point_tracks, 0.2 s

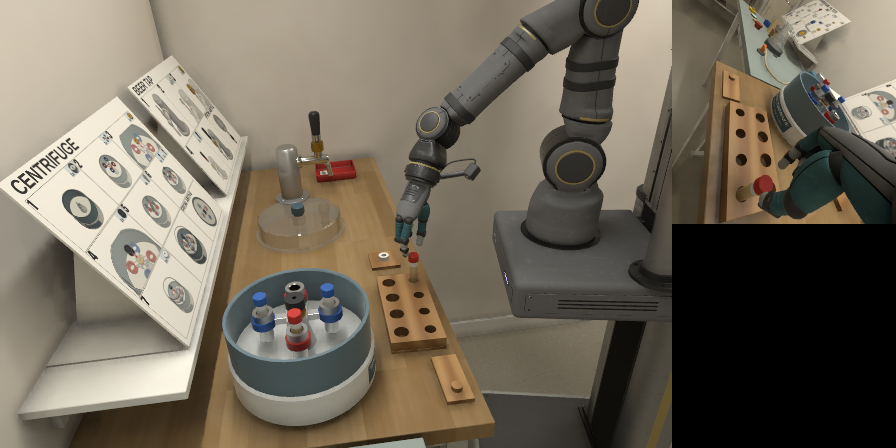R 140 40 881, 9 88 47, -66 41 -64, 20, tips 13 17 105, 13 62 106, 5 37 62. Base. Camera 563, -9 -88 -47
0: (410.8, 184.7, 0.824)
1: (417.6, 239.9, 0.893)
2: (405.5, 249.3, 0.868)
3: (0.013, 0.017, 0.105)
4: (0.013, 0.062, 0.106)
5: (0.005, 0.037, 0.062)
base: (0.000, 0.000, 0.000)

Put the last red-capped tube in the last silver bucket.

0: (411.2, 185.5, 0.824)
1: (418.0, 240.6, 0.893)
2: (405.9, 250.1, 0.868)
3: (0.013, 0.016, 0.105)
